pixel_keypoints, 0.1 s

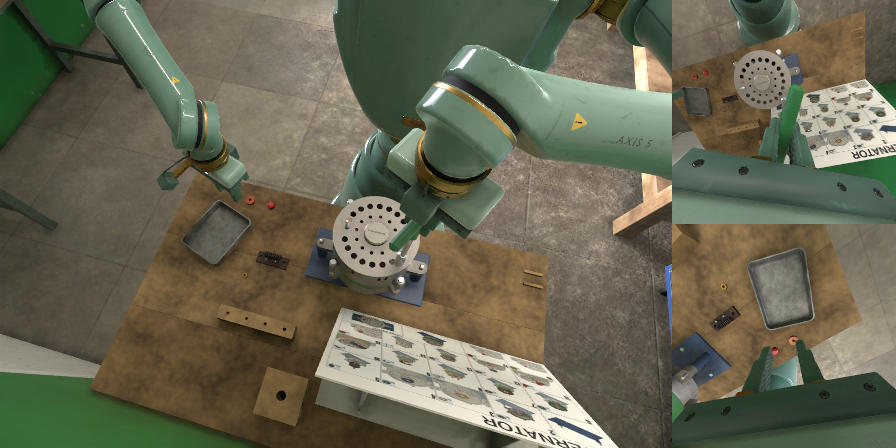R -220 -69 779, 0 40 91, -82 -53 23, 33. L 107 -5 481, -1 40 92, 73 63 -27, 14. Base. Camera 1574, 0 -41 -91

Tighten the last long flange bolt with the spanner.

R376400500 L598395515583478518568472504 B500500500
